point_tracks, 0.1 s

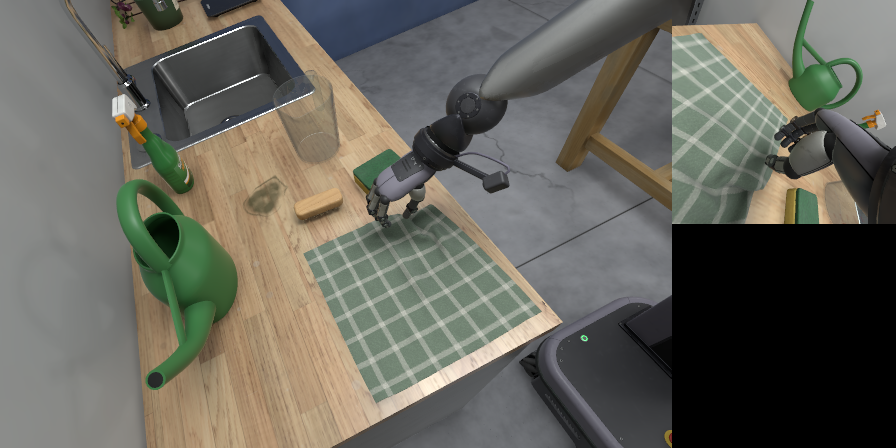R 97 -12 555, 9 56 82, -96 26 -7, 21, tips 12 22 104, 19 56 105, 3 57 106, -10 57 102. Camera 543, -18 -55 -82
0: (400.6, 162.9, 0.457)
1: (407.9, 212.3, 0.557)
2: (383.4, 219.1, 0.554)
3: (0.012, 0.022, 0.104)
4: (0.019, 0.056, 0.105)
5: (0.003, 0.057, 0.106)
6: (-0.010, 0.057, 0.102)

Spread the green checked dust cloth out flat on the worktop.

0: (444.3, 148.0, 0.446)
1: (449.7, 197.6, 0.547)
2: (423.0, 210.7, 0.541)
3: (0.013, 0.018, 0.105)
4: (0.018, 0.060, 0.106)
5: (0.003, 0.060, 0.105)
6: (-0.010, 0.061, 0.102)
